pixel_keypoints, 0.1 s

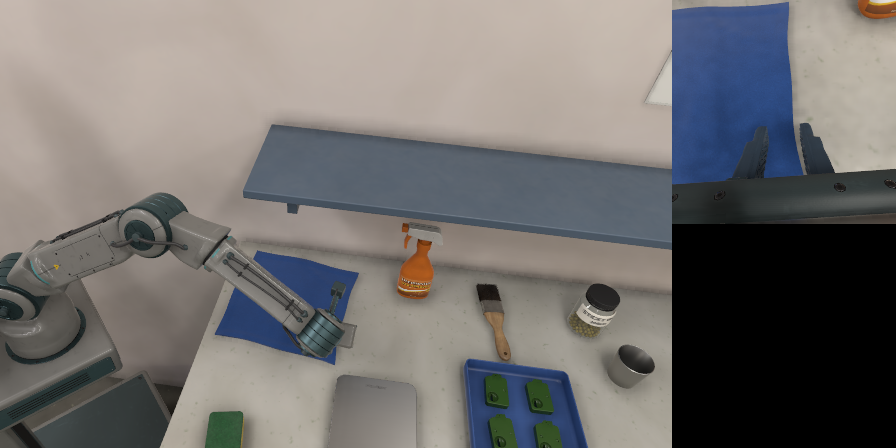R -7 239 1073, 10 20 98, 97 19 -13, 32. Camera 1811, 6 -74 -67

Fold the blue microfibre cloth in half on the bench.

R490661514485655512507663512
